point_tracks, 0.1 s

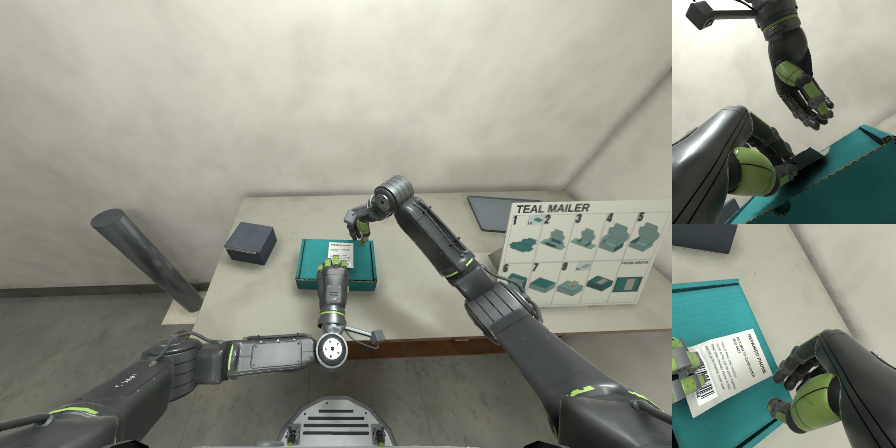R 69 44 670, 8 78 62, -54 -49 69, 16, tips 15 32 124, 21 62 125, 4 62 125, -13 63 121, -27 65 109. L 12 120 639, 3 -24 97, -2 97 24, 0, tips 15 -43 124, 21 -54 125, 4 -55 124, -13 -50 121, -28 -51 109. Base. Head 0 46. Camera 1449, 0 -69 -72
0: (357.7, 204.0, 0.596)
1: (362.2, 241.1, 0.658)
2: (354.9, 234.7, 0.683)
3: (0.015, 0.032, 0.124)
4: (0.021, 0.062, 0.125)
5: (0.004, 0.062, 0.125)
6: (-0.013, 0.063, 0.121)
7: (-0.027, 0.065, 0.109)
10: (338.6, 287.8, 0.522)
11: (339.2, 268.9, 0.641)
12: (339.4, 262.3, 0.636)
13: (0.015, -0.043, 0.124)
14: (0.021, -0.054, 0.125)
15: (0.004, -0.055, 0.124)
16: (-0.013, -0.050, 0.121)
17: (-0.028, -0.051, 0.109)
base: (0.000, 0.000, 0.000)
head: (0.001, 0.800)

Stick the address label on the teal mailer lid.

0: (347.9, 207.4, 0.601)
1: (353.2, 243.9, 0.663)
2: (346.2, 237.4, 0.688)
3: (0.015, 0.031, 0.125)
4: (0.021, 0.063, 0.125)
6: (-0.013, 0.062, 0.121)
10: (338.5, 287.8, 0.522)
11: (339.1, 268.8, 0.641)
12: (339.3, 262.2, 0.636)
13: (0.017, -0.054, 0.120)
14: (0.020, -0.046, 0.122)
15: (0.004, -0.051, 0.123)
16: (-0.013, -0.049, 0.120)
17: (-0.028, -0.052, 0.109)
head: (0.003, 0.800)
